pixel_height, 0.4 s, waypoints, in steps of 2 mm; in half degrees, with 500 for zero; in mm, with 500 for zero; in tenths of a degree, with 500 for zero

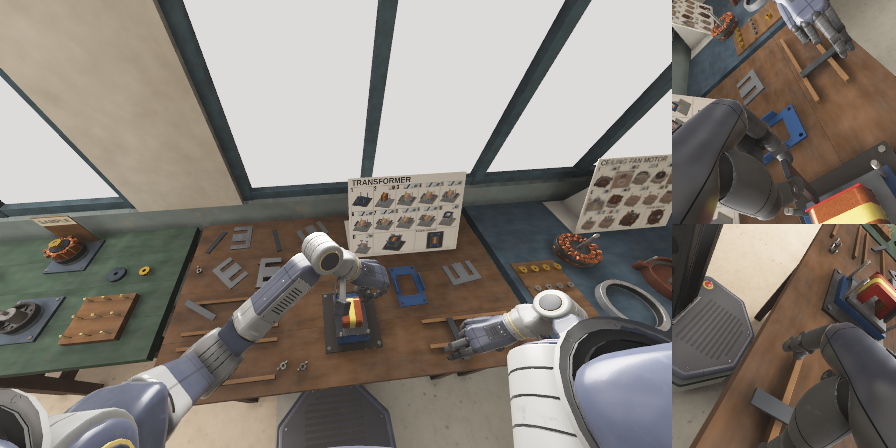R 365 688 136, 1 100 -2, -99 0 -13, 96, tips 15 -12 123, 24 105 124, 7 106 126, -10 40 66, -21 39 59. L 92 582 247, 3 100 0, -99 3 -11, 6, tips 16 -32 124, 16 -61 126, 7 -45 62, -10 -43 56, -22 -42 51. Base. Camera 1541, 0 76 65, 100 0 0

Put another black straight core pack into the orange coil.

R469350426t500500500i500500500m500500500r500500499l500500500 L365292475500500500494t501488496i502512497m500500501r500500500l500500500 B500500500
